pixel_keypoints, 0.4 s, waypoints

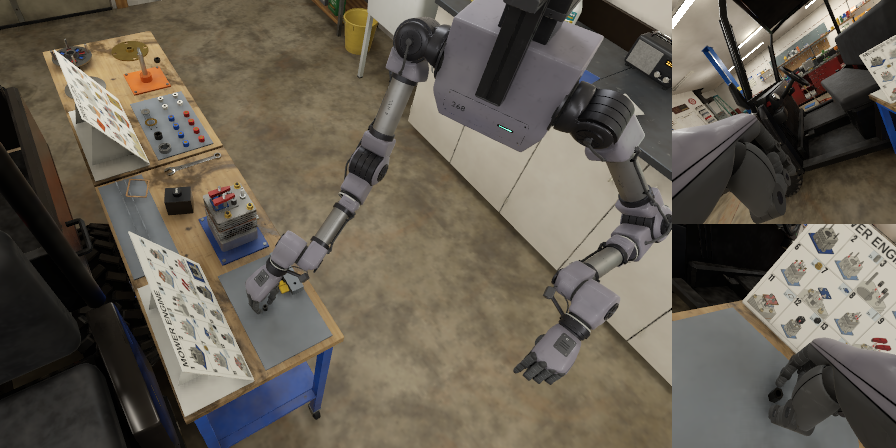R -213 240 1371, -9 61 79, -76 47 -45, 13, tips 15 27 124, 22 66 126, 5 44 75, -11 40 66, -27 38 60. L 413 328 1036, -38 70 60, 58 -32 75, 0, tips 21 -44 80, 20 -47 125, 5 -44 74, -11 -40 66, -27 -37 60. Base. Camera 1256, 9 -61 -78

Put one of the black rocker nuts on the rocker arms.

R426589501431617499424623502t500505500i500496500m500500500r500500500l500499500 L718672500683713500681720500t500499500i500500500m500500500r500500500l500500500 B500500500
